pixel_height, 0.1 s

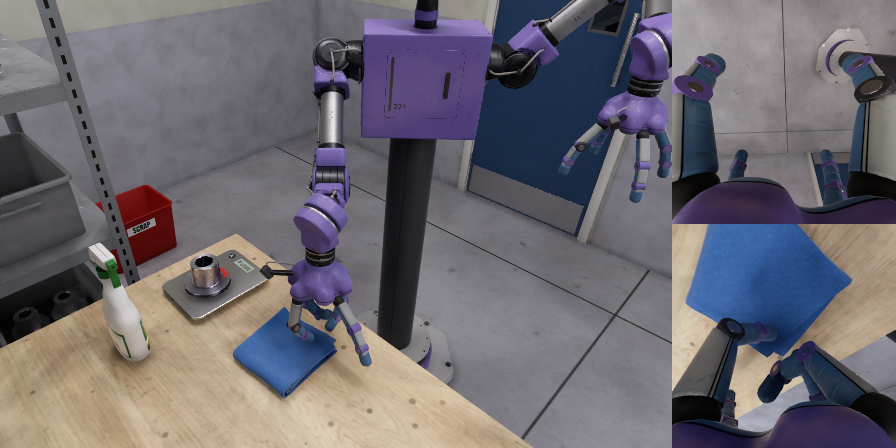R -36 778 728, -3 99 -12, 74 10 67, 37, tips 0 -27 177, -25 0 113, 0 30 179, -140 0 160. L 633 517 972, 0 100 0, -100 0 5, 195, tips 0 110 179, 110 0 179, 0 -110 179, -110 0 179. Camera 816, 0 57 82, 100 0 0

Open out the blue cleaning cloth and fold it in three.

R318332028500500500501t500499499i500500500m500501501r500500500 L613169299500500500500
